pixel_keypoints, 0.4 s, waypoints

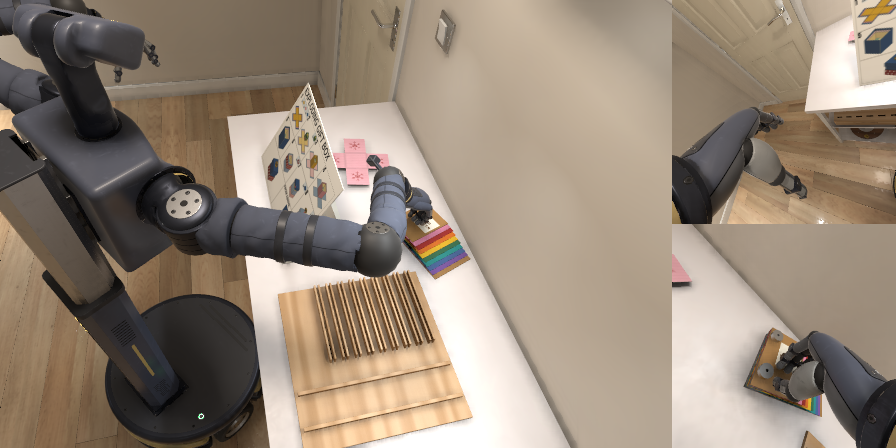R 198 -20 1231, -6 63 78, 89 -32 33, 12, tips 15 33 124, 21 60 125, 4 61 125, -13 61 121, -28 64 109. L -545 -423 1222, -6 63 78, -66 56 -50, 96, tips 15 12 123, 21 -106 124, 4 -106 125, -13 -107 122, -28 -104 102. Base. Camera 1002, 6 -63 -78

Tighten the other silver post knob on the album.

R578447505565493506573489504t500500500i500500500m500500500r500500500l500500500 L288206500 B500500500
